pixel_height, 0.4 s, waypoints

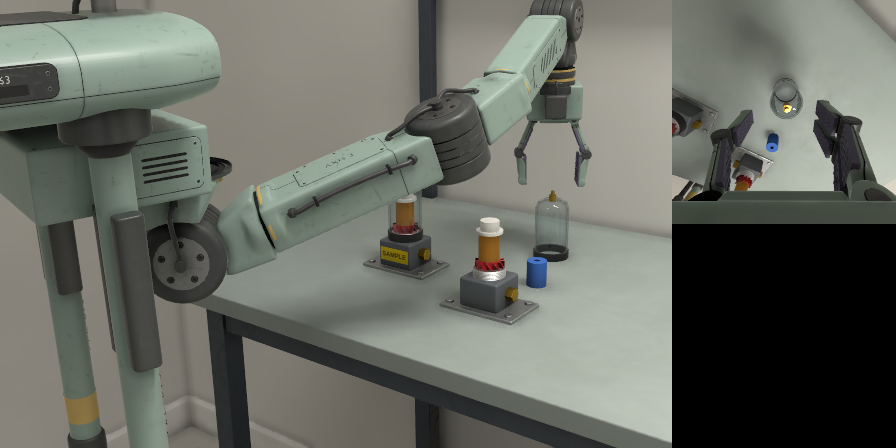R 332 371 1394, 0 100 0, 99 0 -14, 78. Base. Camera 511, -1 30 95, 100 4 0

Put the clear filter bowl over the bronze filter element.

R550216068501497499500 B500500500
